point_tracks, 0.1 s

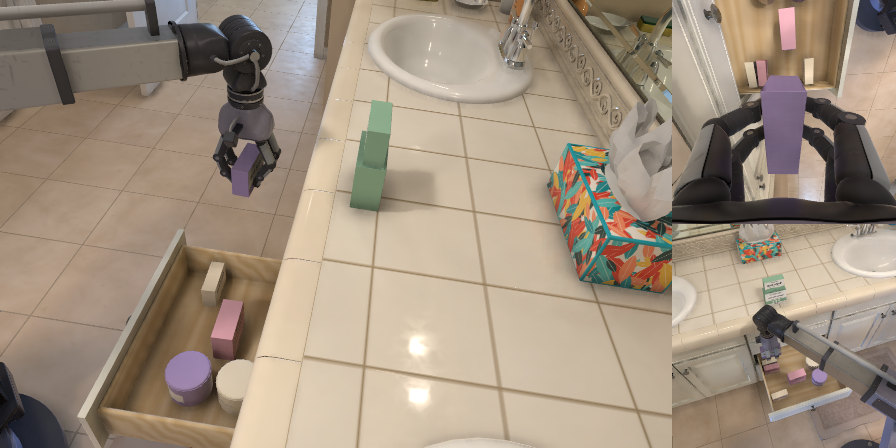R -166 -97 901, -10 73 67, -98 -18 5, 26, tips 18 -21 147, 18 21 147, -18 20 146, -18 -22 146. Camera 930, 10 -73 -67
0: (245.3, 115.8, 0.820)
1: (259.0, 174.0, 0.900)
2: (235.2, 169.7, 0.902)
3: (0.018, -0.021, 0.147)
4: (0.018, 0.021, 0.147)
5: (-0.018, 0.020, 0.146)
6: (-0.018, -0.022, 0.146)

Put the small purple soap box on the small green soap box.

0: (244.8, 100.8, 0.801)
1: (255.0, 161.0, 0.881)
2: (238.4, 158.0, 0.883)
3: (0.018, -0.005, 0.141)
4: (0.018, -0.002, 0.137)
5: (-0.018, -0.001, 0.138)
6: (-0.018, -0.001, 0.139)
